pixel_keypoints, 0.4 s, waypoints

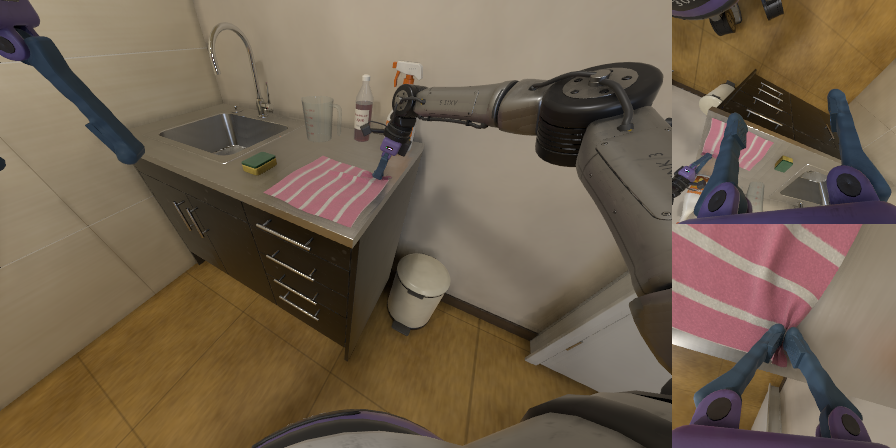R 130 -153 680, -24 65 72, 39 -61 68, 1. L -256 -63 205, 0 75 67, -97 17 -18, 100. Camera 1264, 0 -75 -66

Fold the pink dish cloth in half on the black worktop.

R558365482540422488541419479 L098115503
